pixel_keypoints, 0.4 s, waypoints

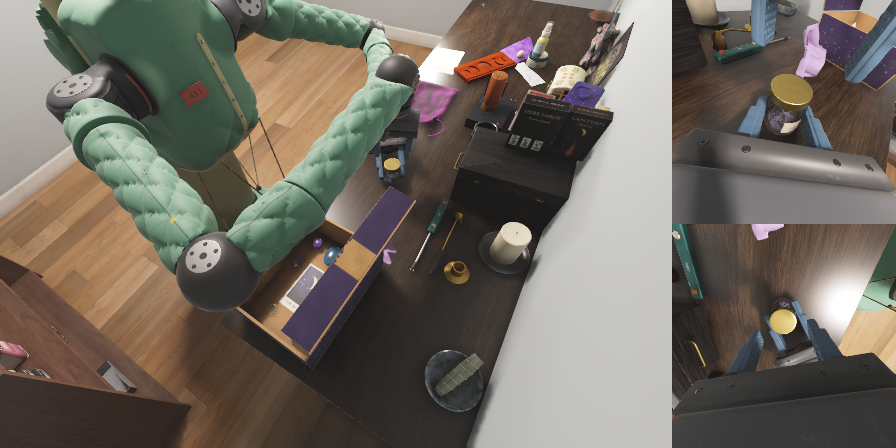R 143 -182 838, 10 54 84, -97 -13 19, 63. L 153 -139 908, 8 98 -20, -99 9 5, 47. Camera 723, -10 -54 -83

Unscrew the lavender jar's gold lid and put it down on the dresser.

R557350535 L549364500544426500564422500
